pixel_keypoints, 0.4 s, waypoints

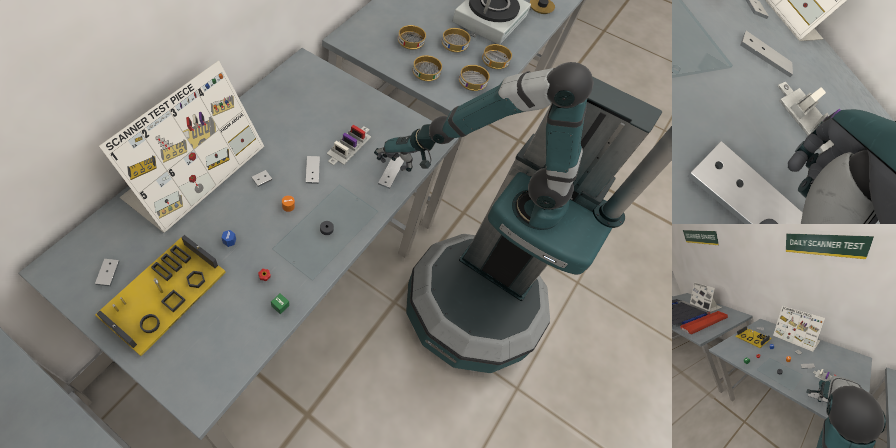R 176 -180 1629, -4 53 85, -90 -39 20, 31, tips 16 15 109, 16 79 109, 6 43 74. Base. Camera 1301, 5 -53 -85

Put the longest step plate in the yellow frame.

R561376502561418502549411501t500500498i500499499m500500501
